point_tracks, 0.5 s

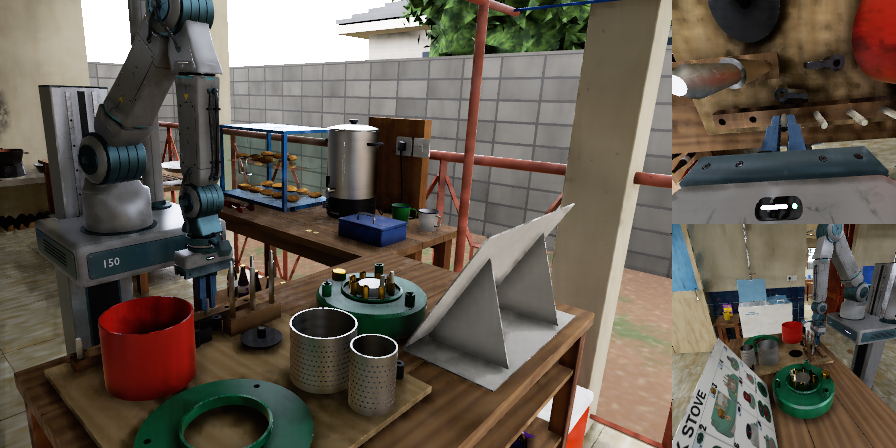R -273 167 993, -3 97 26, -70 17 -70, 9. Camera 1279, 2 -97 -26
0: (203.0, 247.8, 0.962)
1: (211.7, 299.8, 1.003)
2: (199.4, 303.8, 0.983)

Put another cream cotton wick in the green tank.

0: (203.1, 241.2, 0.957)
1: (211.8, 293.7, 0.999)
2: (199.7, 297.5, 0.979)
